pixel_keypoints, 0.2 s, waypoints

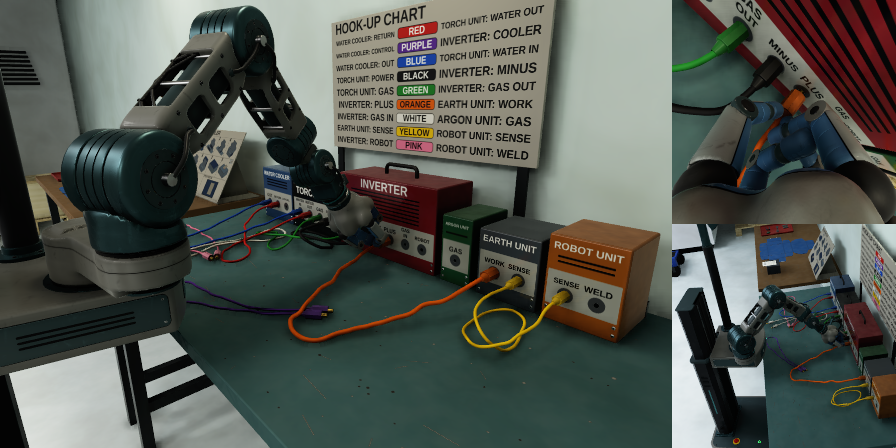R 91 43 1022, 53 58 62, 64 20 -74, 1, tips 0 -14 158, -12 0 130, 0 6 150, 23 0 97. Base. Camera 391, -2 -96 -28

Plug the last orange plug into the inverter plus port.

R516478504539523500544525505t500501499i500500500m500493496r500500502 B500500500
